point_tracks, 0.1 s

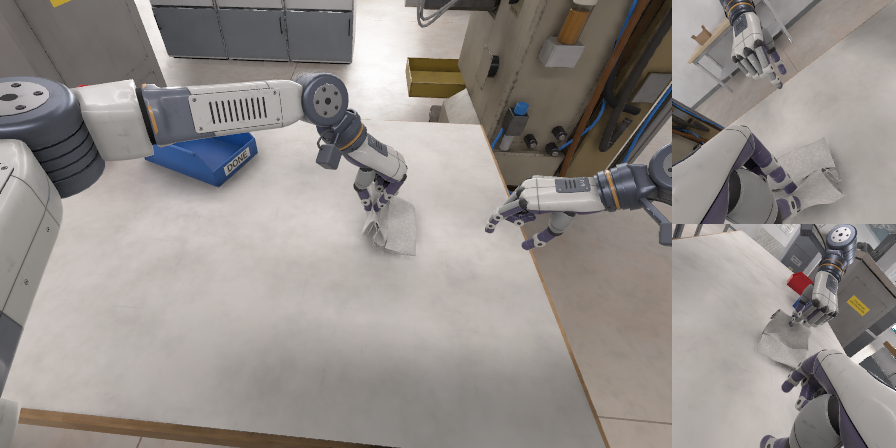R 296 19 561, -24 60 77, -91 -42 4, 34, tips 15 13 124, 15 80 125, 6 43 75, -10 41 66, -22 39 60. L 78 -34 600, 1 67 74, -100 0 1, 0, tips 14 -29 124, 18 -43 123, 6 -45 63, -10 -43 56, -22 -42 51. Base. Camera 489, 0 -68 -73
0: (563.2, 186.0, 0.469)
1: (523.8, 240.8, 0.560)
2: (494.4, 227.7, 0.562)
3: (0.015, 0.013, 0.124)
4: (0.015, 0.080, 0.125)
5: (0.006, 0.043, 0.075)
6: (-0.010, 0.041, 0.066)
7: (-0.022, 0.039, 0.060)
10: (385.1, 149.1, 0.512)
11: (372.6, 204.5, 0.600)
12: (383.6, 204.5, 0.600)
13: (0.014, -0.029, 0.124)
14: (0.018, -0.043, 0.123)
15: (0.006, -0.045, 0.063)
16: (-0.010, -0.043, 0.056)
17: (-0.022, -0.042, 0.051)
base: (0.000, 0.000, 0.000)

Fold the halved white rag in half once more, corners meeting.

0: (563.1, 186.2, 0.469)
1: (523.8, 241.0, 0.560)
2: (494.3, 227.8, 0.562)
5: (0.006, 0.044, 0.075)
7: (-0.021, 0.039, 0.060)
10: (385.8, 139.3, 0.498)
11: (372.9, 197.4, 0.587)
12: (384.2, 197.5, 0.587)
13: (0.020, -0.070, 0.105)
14: (0.025, -0.011, 0.099)
16: (-0.010, -0.042, 0.056)
17: (-0.021, -0.042, 0.051)
